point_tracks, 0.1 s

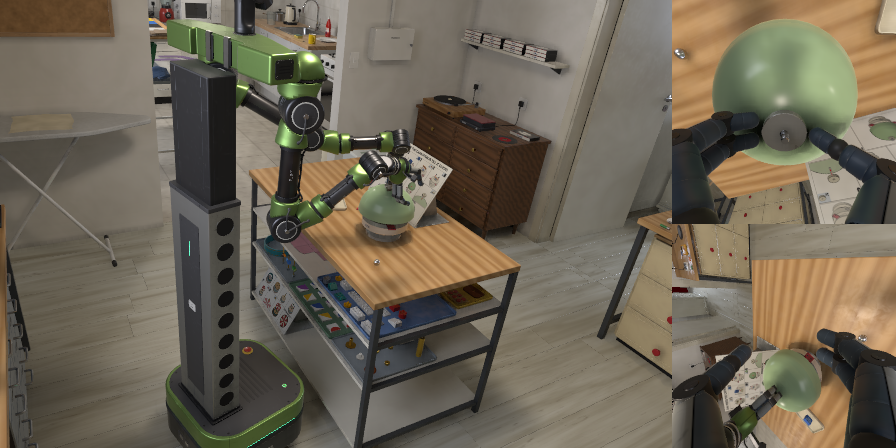R 269 -113 1900, 47 57 67, -63 75 -20, 72, tips 0 -45 146, 12 44 147, -12 44 147. L 220 -148 2204, -9 88 47, -5 -47 88, 48, tips 0 34 129, 12 -32 131, -12 -32 131. Base. Camera 1093, 9 -88 -47
0: (398.0, 169.1, 1.820)
1: (419.0, 181.3, 1.910)
2: (403.4, 200.6, 1.891)
3: (0.000, -0.045, 0.146)
4: (0.012, 0.044, 0.147)
5: (-0.012, 0.044, 0.147)
10: (392.8, 159.5, 2.149)
11: (387.6, 183.5, 2.235)
12: (389.9, 190.4, 2.174)
13: (0.000, 0.034, 0.129)
14: (0.012, -0.032, 0.131)
15: (-0.012, -0.032, 0.131)
base: (0.000, 0.000, 0.000)

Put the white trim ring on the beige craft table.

0: (398.2, 169.2, 1.820)
1: (419.2, 181.4, 1.910)
2: (403.5, 200.7, 1.891)
3: (0.000, -0.046, 0.146)
10: (392.8, 159.8, 2.149)
11: (387.7, 184.2, 2.231)
12: (389.7, 190.2, 2.179)
13: (0.000, 0.029, 0.129)
14: (0.012, -0.027, 0.131)
15: (-0.012, -0.027, 0.131)
